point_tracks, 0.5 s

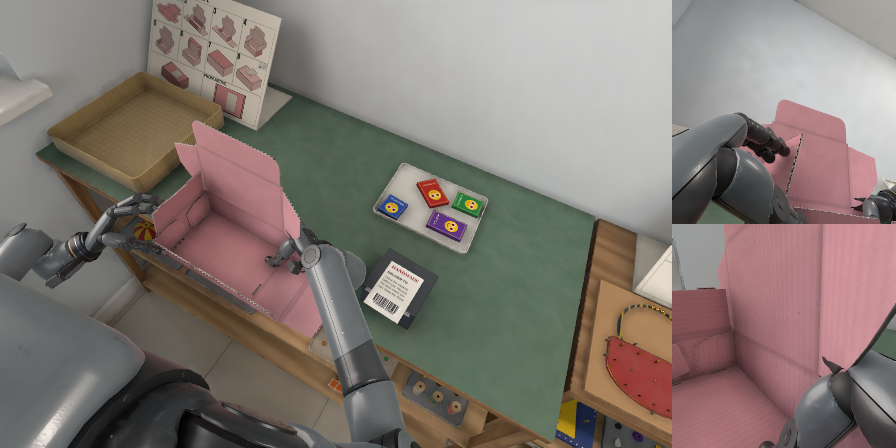R -152 41 880, -75 28 60, -8 -94 34, 62, tips 17 7 120, 27 86 124, 6 86 124, -16 86 121. L -376 12 804, 97 13 20, -18 95 26, 77, tips 17 -2 126, 28 -93 127, 6 -98 125, -17 -96 121. Base. Camera 773, 7 -58 -81
0: (305.4, 226.7, 0.808)
1: (268.5, 258.7, 0.866)
2: (267.6, 224.2, 0.894)
3: (0.017, 0.007, 0.120)
4: (0.027, 0.086, 0.124)
5: (0.006, 0.086, 0.124)
6: (-0.016, 0.086, 0.121)
10: (89.9, 221.1, 0.780)
11: (152.2, 250.4, 0.817)
12: (154.7, 206.1, 0.791)
13: (0.017, -0.002, 0.126)
14: (0.028, -0.093, 0.127)
15: (0.006, -0.098, 0.125)
16: (-0.017, -0.096, 0.121)
base: (0.000, 0.000, 0.000)

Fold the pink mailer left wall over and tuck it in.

0: (305.1, 230.9, 0.815)
1: (268.9, 264.6, 0.873)
2: (267.8, 225.7, 0.903)
3: (0.005, -0.003, 0.118)
10: (99.0, 209.6, 0.765)
11: (156.4, 247.0, 0.825)
12: (168.6, 208.5, 0.785)
13: (0.017, 0.000, 0.126)
14: (0.028, -0.095, 0.126)
15: (0.006, -0.097, 0.125)
16: (-0.017, -0.094, 0.121)
